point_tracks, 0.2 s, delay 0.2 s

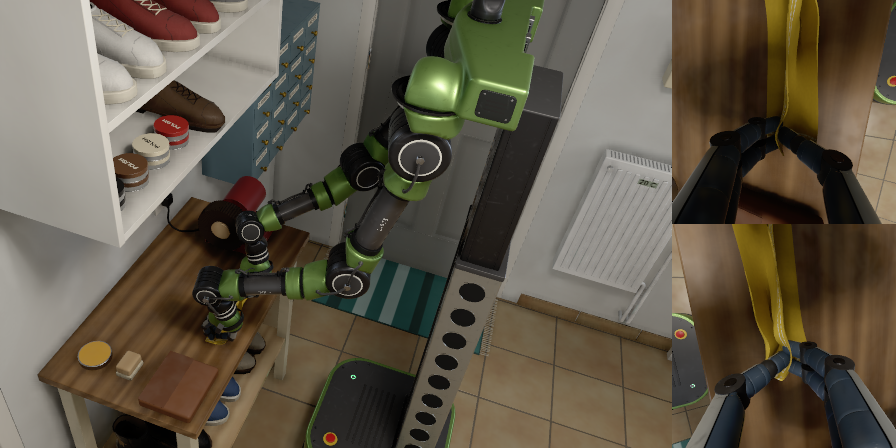R -275 206 1777, -46 72 52, -86 -51 -5, 0, tips 0 -1 144, 12 7 147, -12 8 147. L -321 300 1662, -35 51 79, 86 52 5, 0, tips 0 1 144, 12 -10 147, -12 -8 147. Camera 1358, 11 -76 -65
0: (256.3, 265.7, 1.714)
1: (243.0, 295.8, 1.777)
2: (237.0, 292.3, 1.776)
3: (0.000, -0.001, 0.144)
4: (0.012, 0.007, 0.147)
5: (-0.012, 0.008, 0.147)
10: (225.5, 316.5, 1.567)
11: (219.5, 335.6, 1.662)
12: (213.1, 331.8, 1.661)
13: (0.000, 0.001, 0.144)
14: (0.012, -0.010, 0.147)
15: (-0.012, -0.008, 0.147)

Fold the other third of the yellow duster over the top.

0: (257.5, 267.4, 1.718)
1: (244.8, 297.6, 1.781)
2: (238.6, 294.1, 1.780)
3: (0.000, 0.024, 0.127)
4: (0.012, -0.017, 0.133)
5: (-0.012, -0.017, 0.133)
10: (225.7, 317.1, 1.567)
11: (220.1, 336.6, 1.662)
12: (213.7, 332.9, 1.661)
13: (0.000, -0.024, 0.127)
14: (0.012, 0.016, 0.134)
15: (-0.012, 0.015, 0.134)
